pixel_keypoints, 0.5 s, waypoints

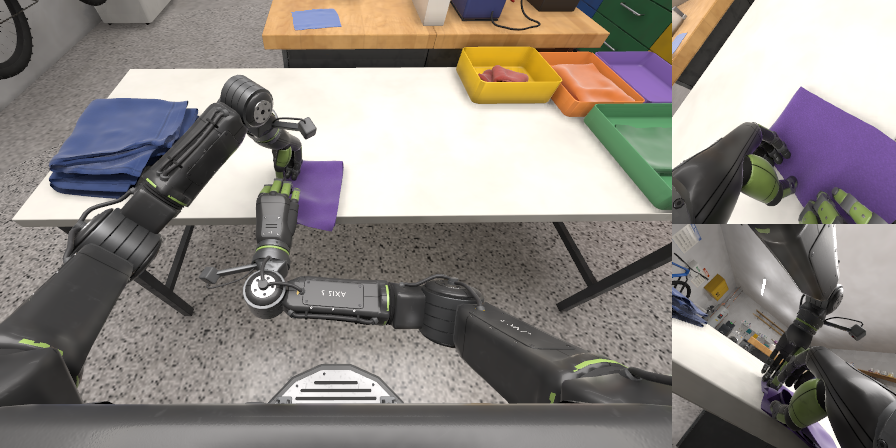R -126 -47 612, 0 -32 95, 1 -95 -32, 29, tips 15 25 124, 21 69 126, 4 70 125, -12 70 121, -28 71 109. L -113 -105 663, -10 76 64, -36 57 -74, 25, tips 15 -27 124, 22 -67 125, 4 -67 125, -13 -68 122, -27 -69 109. Base. Head 0 55. Camera 506, 0 -57 -82

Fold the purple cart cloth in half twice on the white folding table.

R428493506442488508440446501t499487502i500500500m500500500r500500500l501500500 L451355503445438499457423507t500501500i500497500m500499500r500499500l500500500 B500500500 E498500
